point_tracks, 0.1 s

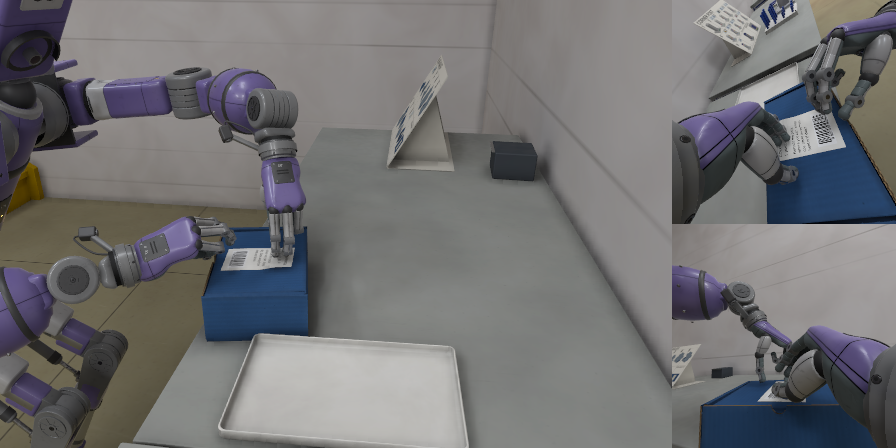R -190 29 917, 60 10 79, 70 -55 -46, 17, tips 16 29 125, 24 61 126, 6 61 125, -10 40 66. L -100 28 960, -4 86 51, -29 -50 82, 42, tips 15 -19 124, 24 -75 125, 6 -76 125, -10 -40 66. Base. Camera 1300, 1 -91 -41
0: (156.1, 234.4, 0.821)
1: (212.1, 246.5, 0.925)
2: (225.6, 234.4, 0.908)
3: (0.016, 0.029, 0.125)
4: (0.024, 0.061, 0.126)
5: (0.006, 0.061, 0.125)
6: (-0.010, 0.040, 0.066)
10: (275.5, 176.0, 0.898)
11: (272.9, 230.0, 0.985)
12: (280.2, 248.9, 0.935)
13: (0.015, -0.019, 0.124)
14: (0.024, -0.075, 0.125)
15: (0.006, -0.076, 0.125)
16: (-0.010, -0.040, 0.066)
base: (0.000, 0.000, 0.000)

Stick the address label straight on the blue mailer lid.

0: (154.1, 230.0, 0.819)
1: (210.7, 242.3, 0.922)
2: (223.6, 230.7, 0.906)
3: (0.015, 0.031, 0.124)
6: (-0.010, 0.040, 0.065)
10: (277.0, 182.1, 0.902)
11: (273.4, 233.4, 0.993)
12: (281.4, 254.8, 0.939)
14: (0.024, -0.082, 0.126)
15: (0.006, -0.080, 0.127)
